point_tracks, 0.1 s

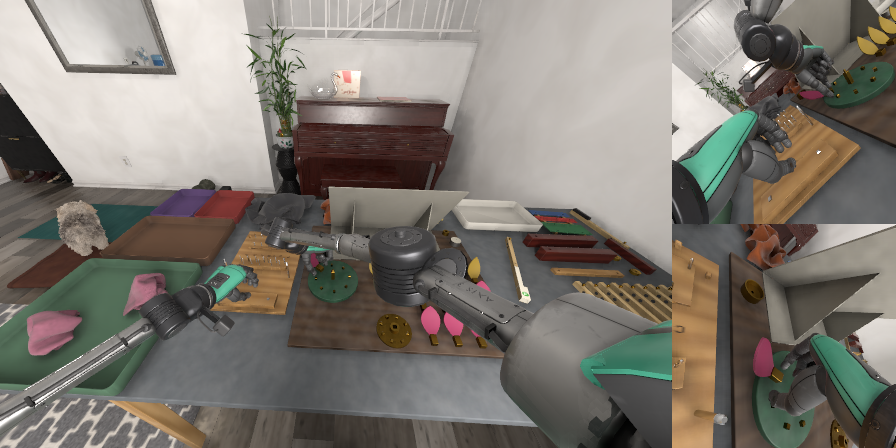R -51 137 725, 18 85 49, 63 -48 60, 23, tips 15 18 124, 15 70 126, 6 43 72, -10 41 64, -21 39 57. L -235 178 612, 13 49 86, -32 84 -44, 15, tips 15 -31 125, 21 -62 126, 4 -62 126, -12 -62 122, -28 -65 109. Base. Camera 592, 2 -80 -60
0: (310.4, 234.7, 0.667)
1: (314.5, 269.4, 0.712)
2: (323.6, 261.4, 0.738)
3: (0.015, 0.018, 0.124)
4: (0.015, 0.070, 0.126)
5: (0.006, 0.043, 0.072)
6: (-0.010, 0.041, 0.064)
7: (-0.021, 0.039, 0.057)
10: (225.0, 275.0, 0.509)
11: (245.8, 294.3, 0.605)
12: (252.1, 281.7, 0.620)
13: (0.015, -0.031, 0.125)
14: (0.021, -0.062, 0.126)
15: (0.004, -0.062, 0.126)
16: (-0.012, -0.062, 0.122)
17: (-0.028, -0.065, 0.109)
base: (0.000, 0.000, 0.000)

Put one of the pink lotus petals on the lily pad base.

0: (311.2, 227.8, 0.648)
1: (315.6, 263.7, 0.695)
2: (324.4, 255.9, 0.720)
3: (0.015, 0.021, 0.125)
4: (0.015, 0.069, 0.125)
5: (0.006, 0.043, 0.074)
6: (-0.010, 0.041, 0.065)
7: (-0.021, 0.039, 0.059)
10: (225.1, 274.9, 0.509)
11: (245.9, 294.2, 0.604)
12: (252.2, 281.7, 0.620)
13: (0.015, -0.032, 0.125)
15: (0.004, -0.062, 0.125)
